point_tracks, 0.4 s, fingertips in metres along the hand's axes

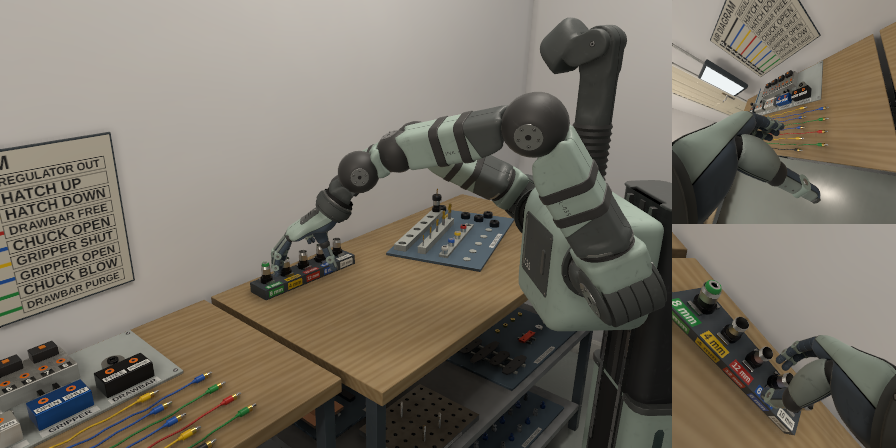R -53 50 1600, 3 94 35, -70 -23 68, 37, tips 13 14 104, 20 64 105, 5 64 105, -8 34 55. L -54 77 1015, 3 94 35, 100 -3 -1, 81, tips 13 10 103, 18 -89 104, 3 -89 105, -11 -90 102. Base. Camera 1579, -3 -94 -35
0: (314.3, 200.4, 1.558)
1: (323.1, 243.2, 1.581)
2: (309.5, 238.1, 1.619)
3 thumb: (0.013, 0.014, 0.104)
4 index: (0.020, 0.064, 0.105)
5 middle: (0.005, 0.064, 0.105)
6 ring: (-0.008, 0.034, 0.055)
10: (301.8, 202.2, 0.974)
11: (333.0, 264.8, 1.015)
12: (277.1, 266.3, 1.016)
13 thumb: (0.013, 0.010, 0.103)
14 index: (0.018, -0.089, 0.104)
15 middle: (0.003, -0.089, 0.105)
16 ring: (-0.011, -0.090, 0.102)
base: (0.000, 0.000, 0.000)

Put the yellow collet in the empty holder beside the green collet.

0: (353.3, 195.2, 1.614)
1: (359.2, 237.3, 1.631)
2: (349.6, 231.4, 1.679)
6 ring: (-0.008, 0.034, 0.056)
10: (301.9, 202.2, 0.974)
11: (332.9, 264.9, 1.015)
12: (277.1, 266.3, 1.016)
